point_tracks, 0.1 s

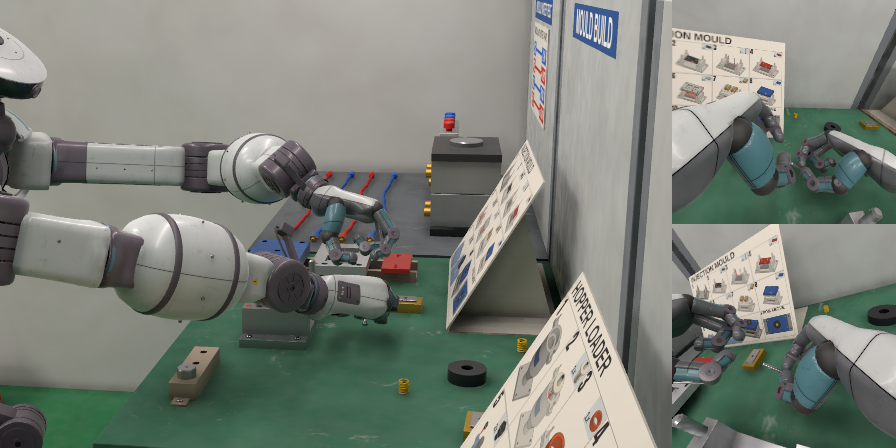R 50 150 1605, 12 37 92, 99 1 -13, 0, tips 24 48 133, 28 67 135, 9 55 79. L 50 68 1632, 13 89 -44, -99 16 4, 9, tips 24 -37 133, 27 -79 135, 8 -54 93. Camera 1381, -1 -97 -25
0: (357.8, 289.5, 1.494)
1: (358.5, 311.1, 1.606)
2: (370.3, 311.4, 1.603)
3: (0.024, 0.048, 0.133)
4: (0.028, 0.067, 0.135)
5: (0.009, 0.055, 0.079)
10: (354.6, 201.1, 1.684)
11: (355.7, 263.7, 1.632)
12: (372.2, 261.0, 1.631)
13: (0.024, -0.037, 0.133)
14: (0.027, -0.079, 0.135)
15: (0.008, -0.054, 0.093)

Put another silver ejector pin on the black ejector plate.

0: (357.3, 291.1, 1.495)
1: (358.2, 312.3, 1.607)
2: (369.9, 312.5, 1.604)
3: (0.025, 0.050, 0.131)
4: (0.028, 0.064, 0.134)
5: (0.009, 0.055, 0.080)
10: (354.7, 213.9, 1.681)
11: (356.1, 276.8, 1.629)
12: (372.3, 274.2, 1.628)
13: (0.024, -0.038, 0.133)
